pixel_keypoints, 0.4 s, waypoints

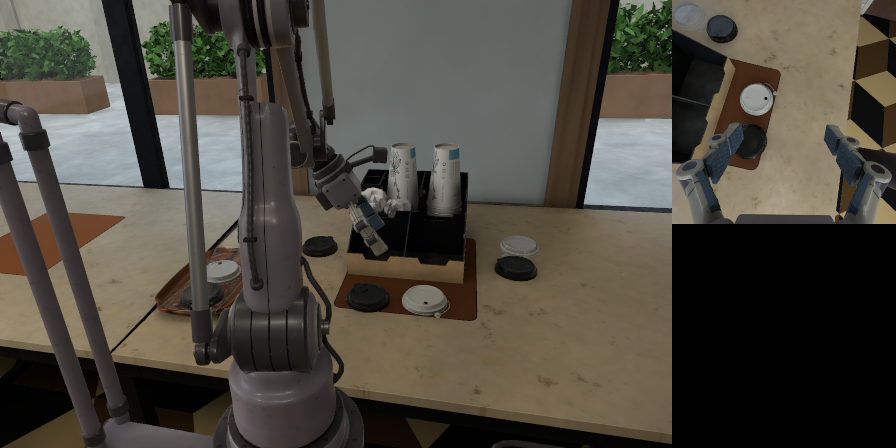R 80 25 898, 58 76 28, -4 38 -93, 99. Camera 593, -5 -91 -42

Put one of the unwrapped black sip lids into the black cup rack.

R484510602515551604524594619
